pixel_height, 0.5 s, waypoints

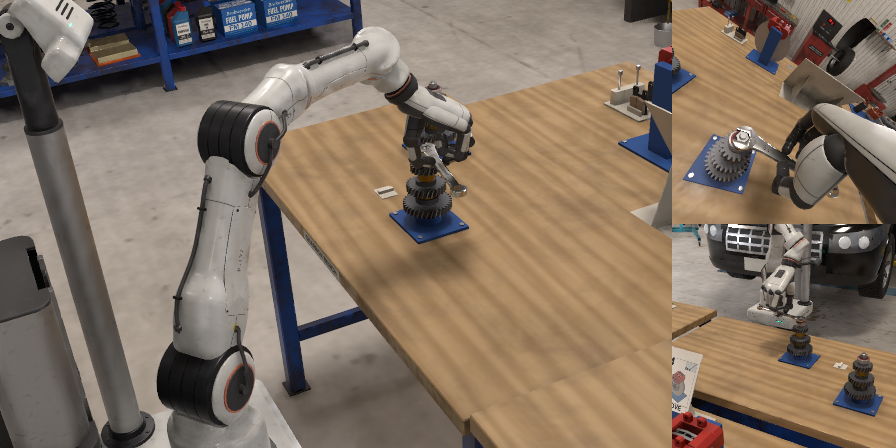R 125 824 1612, -5 100 2, 98 4 20, 2, tips 24 49 155, 26 84 157, 9 62 97, -14 58 87, -30 56 78. Base. Camera 998, -5 50 86, 100 10 0

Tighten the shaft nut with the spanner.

R432167173500513501498t502504498i501495498m500500501r500500500l501500500 B500500500
